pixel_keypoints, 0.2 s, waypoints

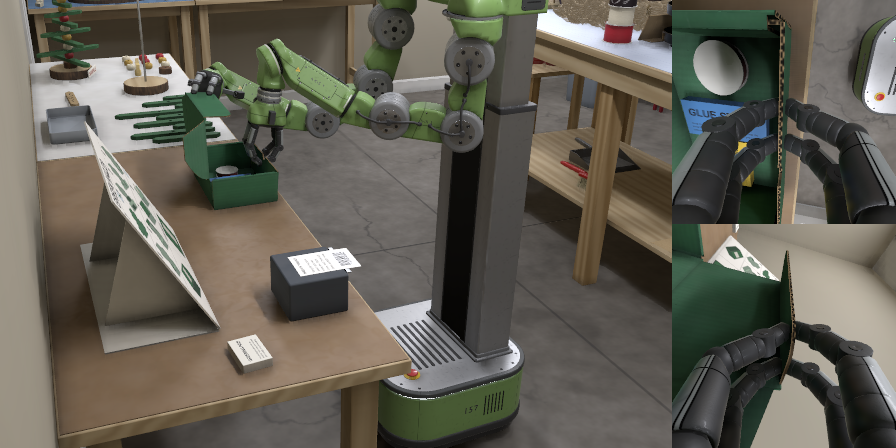R -324 -310 1882, -1 32 -95, 27 -91 -31, 0, tips 19 0 143, 18 11 147, -18 5 145, -18 -8 146. L -188 -162 1948, -17 92 37, 92 1 39, 0, tips 18 6 146, 18 -6 147, -18 -7 146, -18 5 145. Base. Camera 1574, 1 -91 -42

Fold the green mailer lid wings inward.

R373284496365310499364297498t500521485i500456467m500462471r500540470 L431332500428402500420402500t500471481i500542466m500539469r500462471 B500500500
